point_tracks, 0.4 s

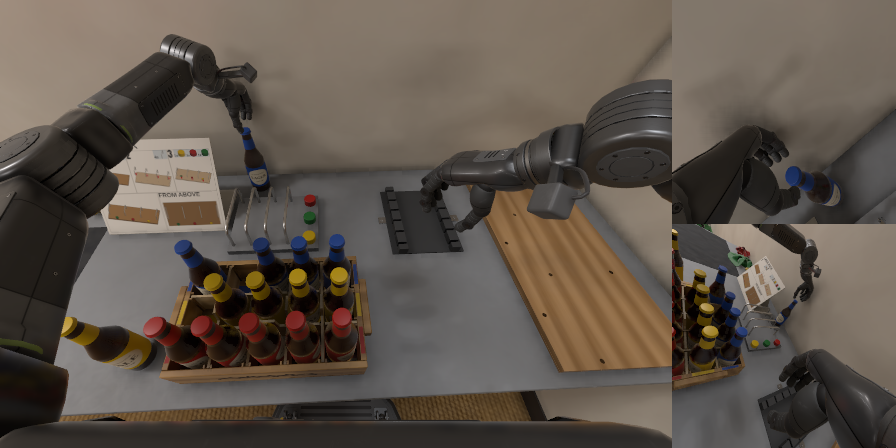R 178 -16 429, -3 59 80, -70 -59 41, 43, tips 15 18 125, 21 76 125, 3 76 125, -13 76 121, -27 79 109. L -248 -275 705, 0 57 82, -8 82 -57, 44, tips 15 -18 124, 21 -76 125, 4 -76 125, -13 -77 122, -28 -79 109. Base. Head 0 52. Camera 1430, 0 -61 -79
0: (478.4, 154.1, 0.332)
1: (461.5, 224.6, 0.416)
2: (427.8, 202.5, 0.442)
3: (0.015, 0.018, 0.125)
4: (0.021, 0.076, 0.125)
5: (0.003, 0.076, 0.125)
6: (-0.013, 0.076, 0.121)
7: (-0.027, 0.079, 0.109)
10: (227.6, 74.3, 0.607)
11: (239.2, 127.9, 0.687)
12: (245.9, 113.8, 0.723)
13: (0.015, -0.018, 0.124)
14: (0.021, -0.076, 0.125)
15: (0.004, -0.076, 0.125)
16: (-0.013, -0.077, 0.122)
17: (-0.028, -0.079, 0.109)
base: (0.000, 0.000, 0.000)
head: (0.001, 0.900)

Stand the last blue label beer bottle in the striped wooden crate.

0: (478.5, 153.9, 0.332)
1: (461.5, 224.3, 0.416)
2: (428.0, 202.3, 0.442)
3: (0.015, 0.018, 0.124)
4: (0.021, 0.075, 0.125)
5: (0.004, 0.076, 0.125)
7: (-0.027, 0.078, 0.109)
10: (228.3, 76.9, 0.611)
11: (239.7, 129.8, 0.691)
12: (246.3, 115.6, 0.727)
head: (-0.002, 0.900)
